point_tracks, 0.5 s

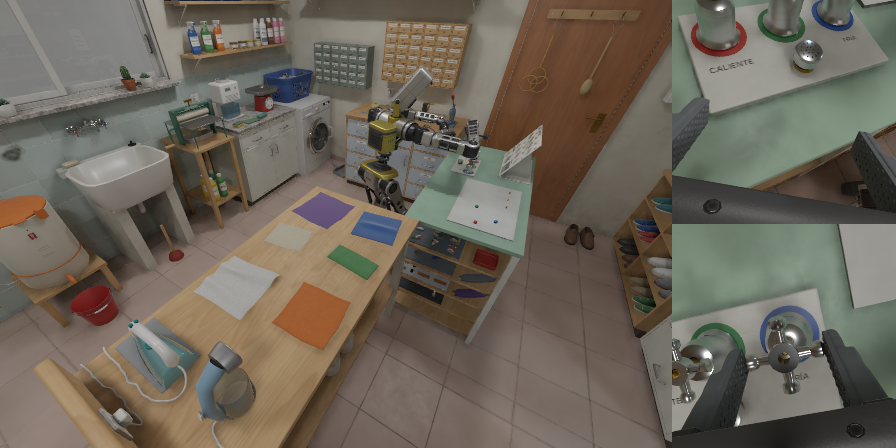R 923 -454 1887, 24 85 47, -53 52 -67, 58. L 867 -598 2104, 33 93 -15, -90 27 -34, 110. Base. Camera 1797, 1 -78 -63
0: (471.8, 138.1, 1.830)
1: (473.2, 153.6, 1.913)
2: (470.8, 157.8, 1.860)
10: (444.1, 129.4, 2.122)
11: (443.7, 145.0, 2.082)
12: (456.9, 142.0, 2.126)
base: (0.000, 0.000, 0.000)

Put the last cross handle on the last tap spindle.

0: (471.5, 139.0, 1.834)
1: (472.8, 154.6, 1.915)
2: (470.6, 158.5, 1.866)
